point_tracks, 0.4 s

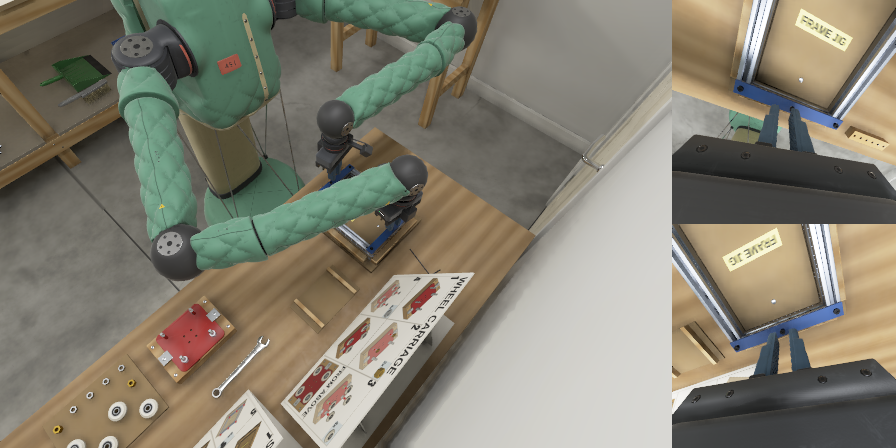R 149 -2 1021, -2 49 87, 78 -53 32, 16. L -5 -143 1095, -2 49 87, -55 72 -42, 16. Base. Camera 974, 2 -49 -87
0: (399.5, 196.9, 0.917)
1: (387.0, 225.8, 1.016)
2: (397.1, 218.5, 1.027)
10: (333.9, 143.5, 0.991)
11: (329.8, 176.4, 1.088)
12: (336.8, 167.9, 1.103)
base: (0.000, 0.000, 0.000)

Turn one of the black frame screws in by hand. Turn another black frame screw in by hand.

0: (398.4, 199.5, 0.921)
1: (386.8, 228.6, 1.019)
2: (395.4, 220.0, 1.032)
10: (330.5, 147.3, 0.989)
11: (331.2, 180.7, 1.085)
12: (329.2, 170.5, 1.102)
